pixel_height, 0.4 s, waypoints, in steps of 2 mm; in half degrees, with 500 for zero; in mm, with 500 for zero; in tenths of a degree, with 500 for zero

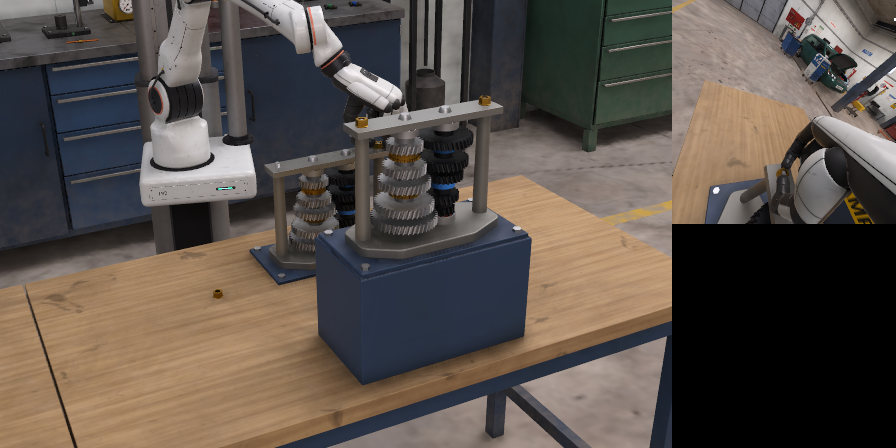R 76 656 1765, 2 100 0, 98 -2 -18, 2, tips 24 49 154, 25 82 157, 9 64 89, -14 60 80, -31 59 72. Base. Camera 1676, -1 43 91, 100 2 0

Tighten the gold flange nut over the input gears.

R378148510500508500498t503519490i505477486m500500500r500500500l501500500 B500500500
